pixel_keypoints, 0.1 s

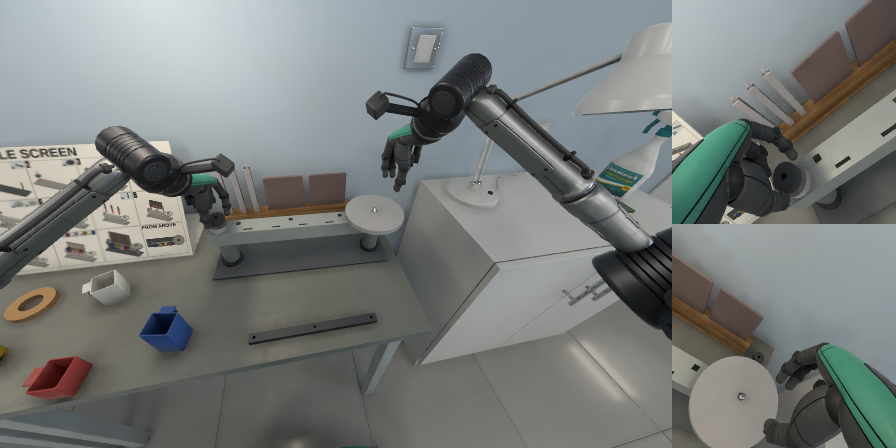R 127 -101 497, -3 75 66, -12 -66 74, 42, tips 15 18 124, 24 76 125, 6 76 125, -10 40 66, -21 39 60. L -270 -15 507, -3 75 67, 11 66 -74, 14, tips 0 -28 125, 30 -70 125, 7 -45 69, -10 -41 62, -22 -41 57. Base. Head -8 30. Camera 493, 3 -75 -66

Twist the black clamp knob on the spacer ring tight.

R569346500560443495552420505t500500500i500500500m501500500r500500500l500500500 L360417500378498493384480506t517506499i484495500m500500499l500500500 B500500500
